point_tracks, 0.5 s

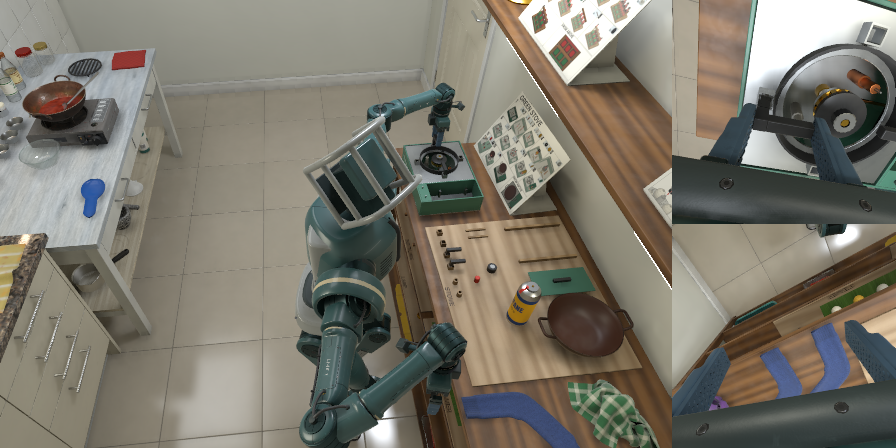R 225 373 1122, 1 66 75, 16 -74 65, 110. L 407 -344 1949, 1 69 73, 12 72 -68, 52. Base. Camera 1390, -1 -66 -75
0: (439.7, 360.6, 1.032)
1: (431.1, 411.5, 1.080)
2: (432.9, 357.7, 1.164)
10: (440.1, 112.4, 1.861)
11: (438.1, 143.2, 1.924)
12: (433.4, 132.4, 1.973)
base: (0.000, 0.000, 0.000)

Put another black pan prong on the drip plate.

0: (439.6, 360.7, 1.032)
1: (431.0, 411.5, 1.080)
2: (432.8, 357.8, 1.164)
10: (439.8, 114.7, 1.869)
11: (437.5, 144.7, 1.935)
12: (433.5, 135.1, 1.979)
